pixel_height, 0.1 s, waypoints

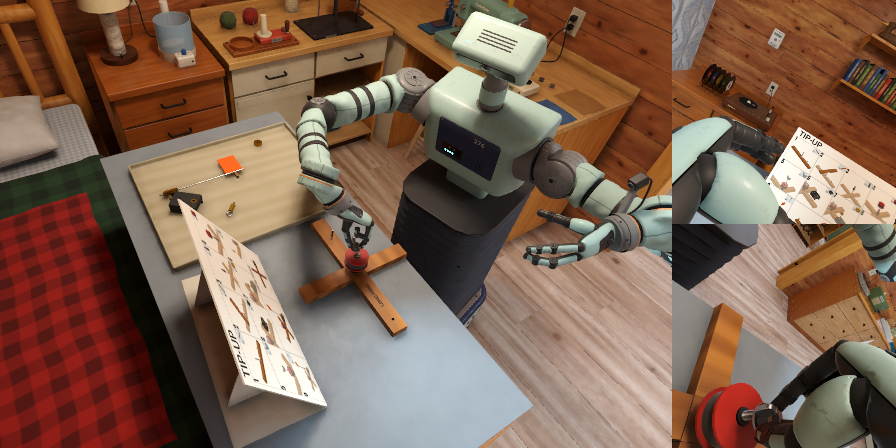R 103 796 669, 0 97 -26, 100 0 0, 5, tips 13 27 104, 13 51 105, 6 38 53. L 374 532 490, -86 24 45, 46 -2 89, 81, tips 13 10 103, 18 -89 104, 3 -89 105. Base. Camera 913, 5 74 67, 100 -7 0

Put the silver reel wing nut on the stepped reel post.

R358243118500498499495t501510496i502491497m500500500 L536231381500500500500 B500500500
